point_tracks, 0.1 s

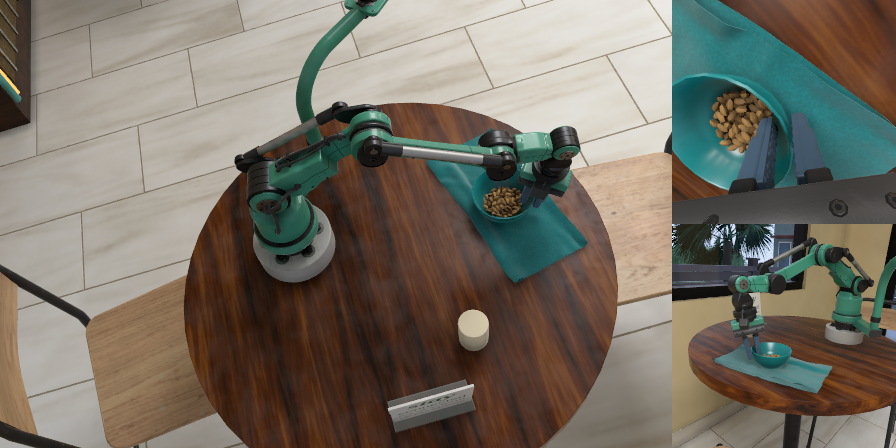R 339 -45 1229, -3 43 90, 93 34 -14, 13. Camera 1866, -17 -50 -85
0: (551.5, 161.9, 1.121)
1: (521.6, 194.0, 1.231)
2: (539.8, 200.3, 1.227)

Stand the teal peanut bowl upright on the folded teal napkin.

0: (551.1, 161.8, 1.121)
1: (518.1, 192.9, 1.233)
2: (543.4, 201.5, 1.226)
